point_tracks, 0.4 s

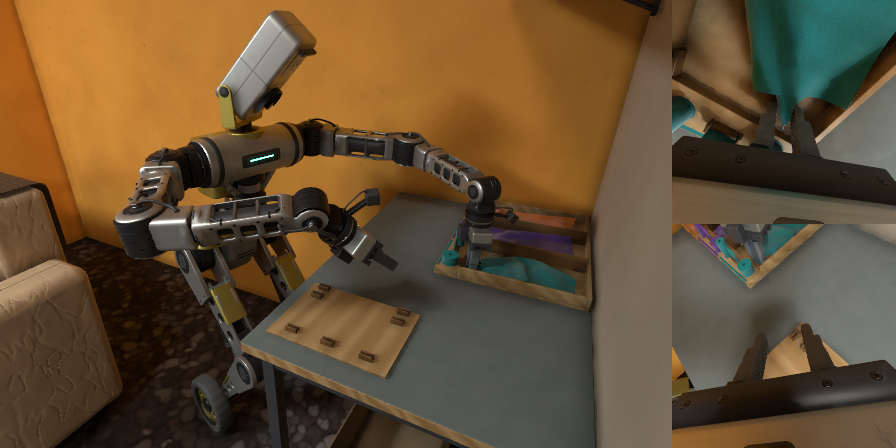R 95 69 824, 66 44 60, 47 39 -80, 42. L 349 107 1057, 1 90 44, -10 43 -90, 18. Base. Camera 1321, -1 -90 -44
0: (343.6, 231.4, 0.752)
1: (374.2, 250.4, 0.849)
2: (391.5, 264.4, 0.799)
10: (477.4, 222.6, 1.004)
11: (472.2, 268.6, 1.039)
12: (469.2, 260.8, 1.074)
base: (0.000, 0.000, 0.000)

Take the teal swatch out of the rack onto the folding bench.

0: (343.7, 231.4, 0.752)
1: (374.3, 250.5, 0.849)
2: (391.5, 264.4, 0.799)
10: (477.8, 220.5, 1.001)
11: (471.8, 264.8, 1.045)
12: (470.3, 260.7, 1.063)
